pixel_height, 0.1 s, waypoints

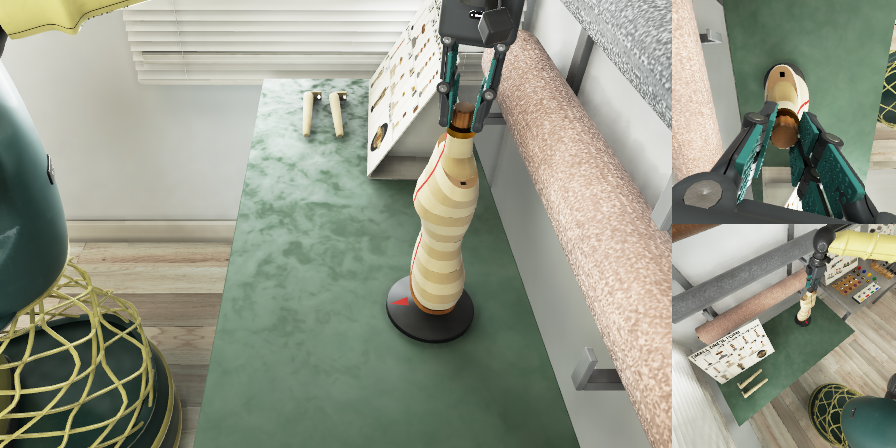R 154 332 587, 0 100 0, -95 0 32, 25. Base. Camera 698, 0 66 75, 100 -1 0

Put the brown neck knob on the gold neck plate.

R464106365500524501490 B500500500
